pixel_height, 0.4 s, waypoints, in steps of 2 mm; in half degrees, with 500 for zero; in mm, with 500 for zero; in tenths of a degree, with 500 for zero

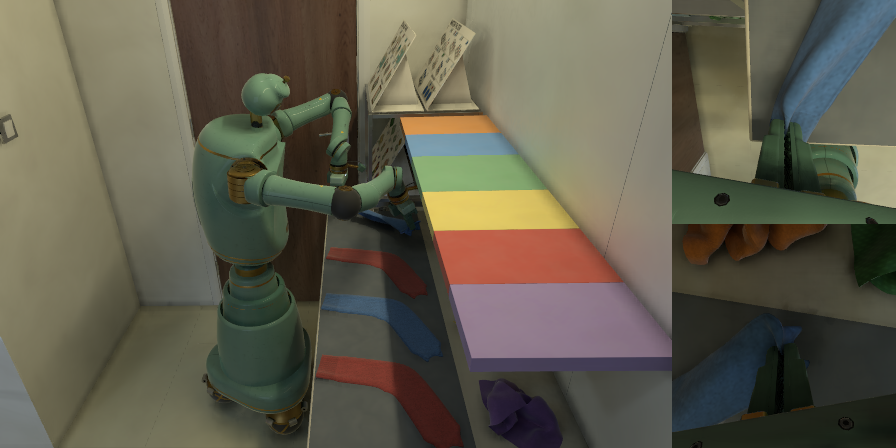R 233 844 1491, 36 92 14, 35 0 -94, 3. L -13 844 1703, 0 100 0, -21 0 -98, 3. Base. Camera 1767, -2 49 87, 100 3 0

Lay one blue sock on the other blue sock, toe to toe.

R407194520516500458498 L333173516500500500498
